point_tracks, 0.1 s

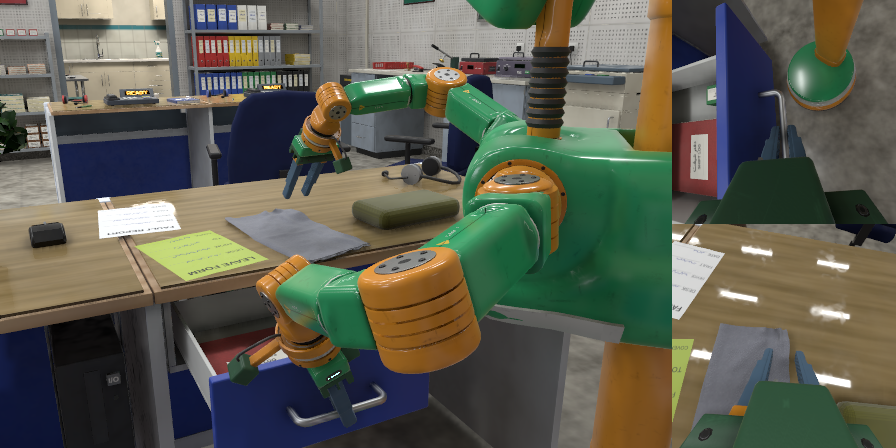R -78 -67 1192, -32 63 70, 84 -16 52, 32. L 10 230 734, 24 73 64, 44 51 -74, 11. Camera 476, -1 -96 -29
0: (313.8, 146.4, 1.108)
1: (284.6, 191.4, 1.178)
2: (307.2, 188.1, 1.206)
10: (318.0, 352.3, 0.657)
11: (348.6, 418.7, 0.723)
12: (337.3, 400.2, 0.746)

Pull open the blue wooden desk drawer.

0: (314.4, 146.2, 1.108)
1: (285.1, 191.2, 1.179)
2: (307.7, 187.9, 1.206)
10: (319.9, 352.4, 0.658)
11: (353.6, 424.4, 0.717)
12: (336.1, 395.9, 0.753)
